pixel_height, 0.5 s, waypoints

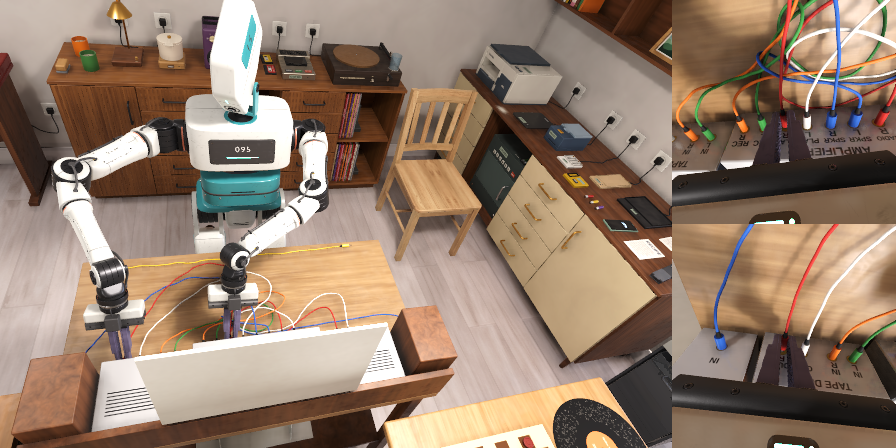R -389 1097 488, 9 91 -40, 97 0 22, 10. L -128 1098 572, 1 91 -42, 97 10 24, 10. Base. Camera 1151, 11 71 69, 99 -16 0

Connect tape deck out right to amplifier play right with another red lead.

R123363055499499500490 L230342054499500500490 B500500500
